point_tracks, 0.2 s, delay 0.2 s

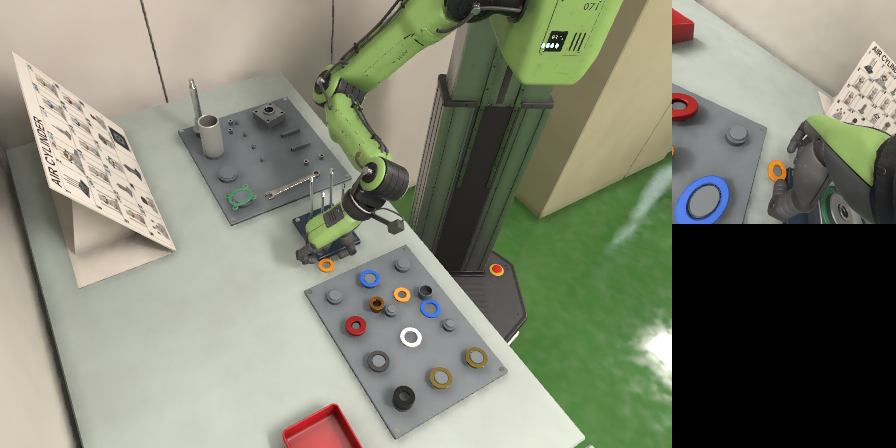R -19 73 1069, -4 62 78, -96 19 -20, 27, tips 16 18 107, 16 76 107, 6 44 74, -10 40 66. Base. Camera 881, 3 -64 -77
0: (327.6, 222.0, 0.975)
1: (337.1, 257.0, 1.074)
2: (314.3, 261.7, 1.065)
3: (0.016, 0.018, 0.107)
4: (0.016, 0.076, 0.107)
5: (0.006, 0.044, 0.074)
6: (-0.010, 0.040, 0.066)
base: (0.000, 0.000, 0.000)

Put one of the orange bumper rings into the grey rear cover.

0: (327.3, 224.5, 0.981)
1: (336.8, 259.0, 1.080)
2: (314.0, 263.8, 1.071)
4: (0.016, 0.076, 0.108)
6: (-0.010, 0.040, 0.065)
